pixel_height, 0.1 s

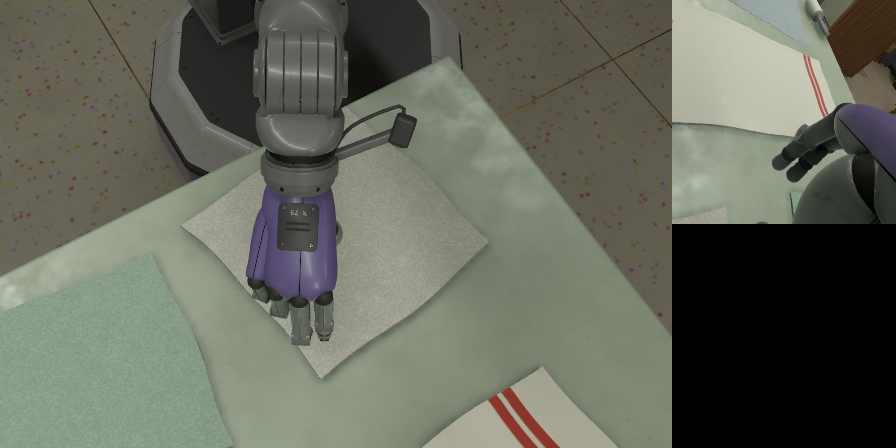R -35 910 410, 0 100 0, -7 0 -100, 43, tips 15 19 122, 24 77 123, 6 77 123, -9 32 78, -18 32 70. Camera 1052, -2 88 47, 100 2 0

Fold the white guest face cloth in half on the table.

R318310117500500500501t500500500i500500500m500500500r500500500l501500500
